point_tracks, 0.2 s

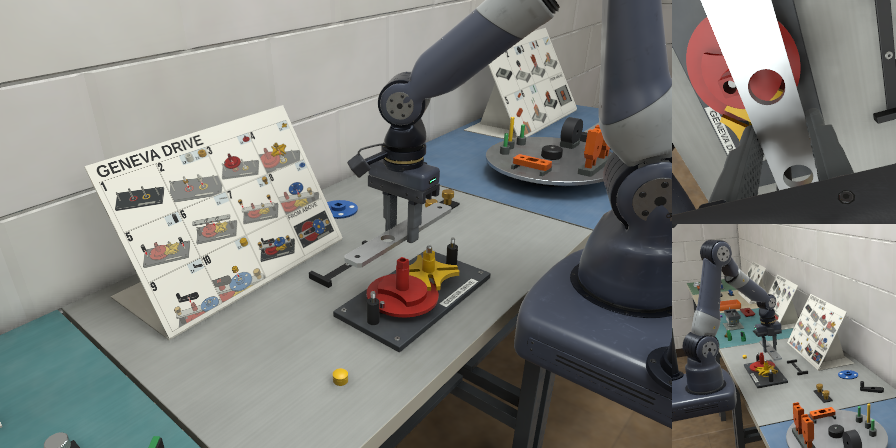R 111 11 919, 4 88 46, -72 -30 62, 35. Base. Camera 1406, -4 -89 -46
0: (402.3, 162.8, 0.863)
1: (414.2, 234.5, 0.902)
2: (388.0, 224.5, 0.936)
base: (0.000, 0.000, 0.000)

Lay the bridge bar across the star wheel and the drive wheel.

0: (416.3, 167.0, 0.846)
1: (419.3, 236.6, 0.895)
2: (409.4, 232.9, 0.908)
